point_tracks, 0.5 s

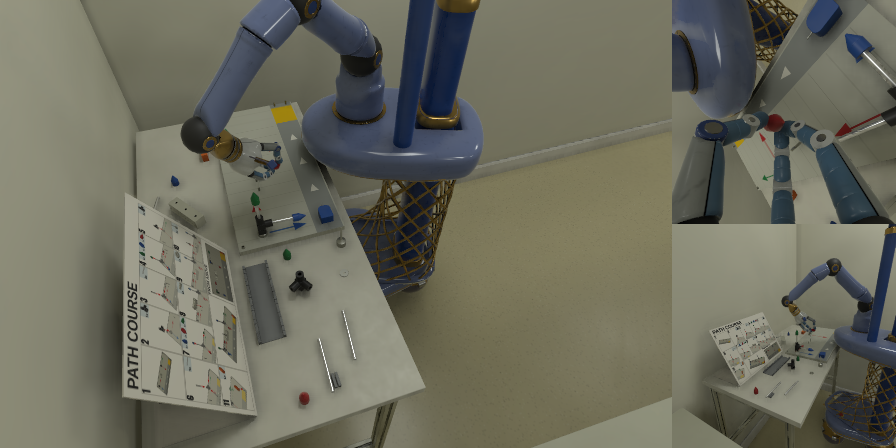R -168 -143 1067, 42 14 90, -72 65 23, 9, tips 0 -28 146, 3 2 147, -5 0 147. Base. Camera 868, -1 -64 -77
0: (239.8, 153.1, 0.959)
1: (272.9, 163.0, 1.064)
2: (265.2, 170.7, 1.070)
3: (0.000, -0.028, 0.146)
4: (0.003, 0.002, 0.147)
5: (-0.005, 0.000, 0.147)
base: (0.000, 0.000, 0.000)

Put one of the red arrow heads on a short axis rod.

0: (225.7, 145.4, 0.984)
1: (267.7, 166.0, 1.060)
2: (259.1, 166.5, 1.083)
3: (0.000, -0.018, 0.143)
4: (-0.012, -0.007, 0.136)
5: (0.012, -0.007, 0.136)
